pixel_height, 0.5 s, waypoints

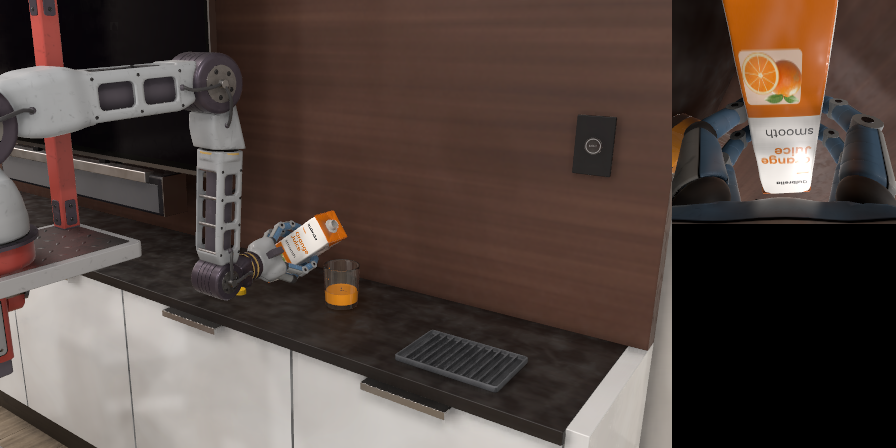R -81 461 1452, 61 0 80, -47 -80 36, 61, tips 19 -38 146, 18 39 146, -18 38 146, -18 -38 146. Base. Camera 572, 0 27 96, 100 0 0

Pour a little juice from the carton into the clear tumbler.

R298246111503500503486t500525495i500470493m500469492r500534491 B500500500
